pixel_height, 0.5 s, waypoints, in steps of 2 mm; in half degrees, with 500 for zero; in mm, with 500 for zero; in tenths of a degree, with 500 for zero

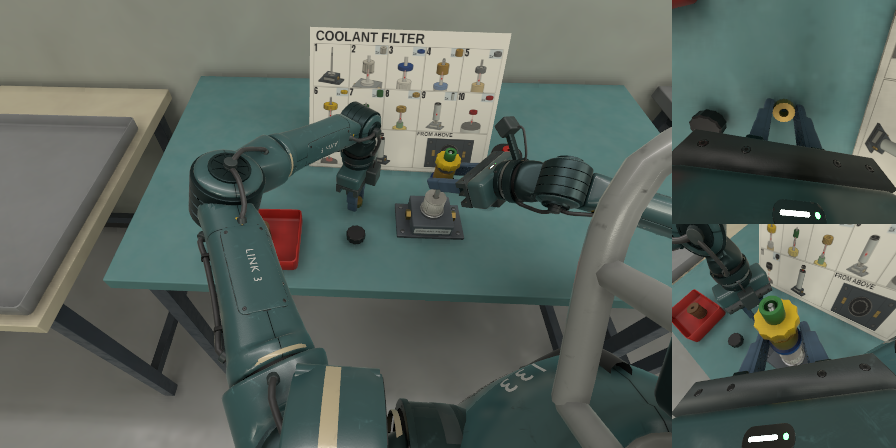R 199 490 479, -56 56 61, 74 -1 68, 43. L 42 621 534, 1 100 0, 41 0 91, 29. Base. Camera 1483, 0 80 60, 100 0 0

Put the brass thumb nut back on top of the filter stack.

R438188479500501500491 L355199431501500500490 B500500500
